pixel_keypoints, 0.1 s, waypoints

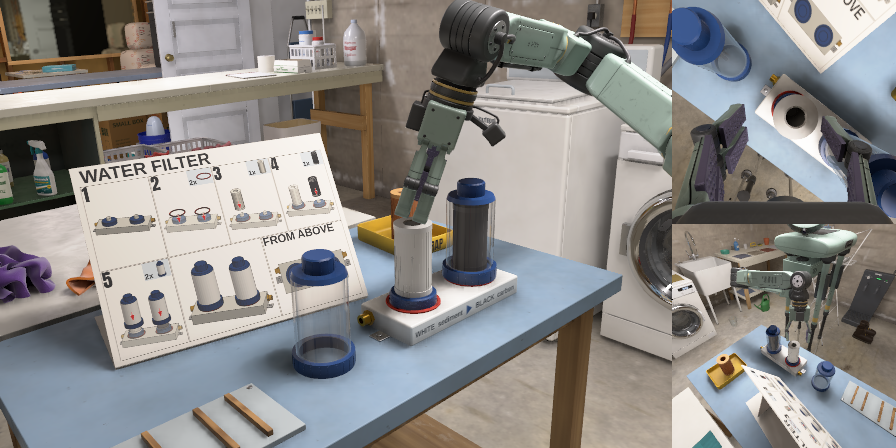R 117 -34 901, -26 89 37, 22 -32 92, 80. Camera 1264, -5 -95 -32

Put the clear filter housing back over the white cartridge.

R546337448532482441537451449
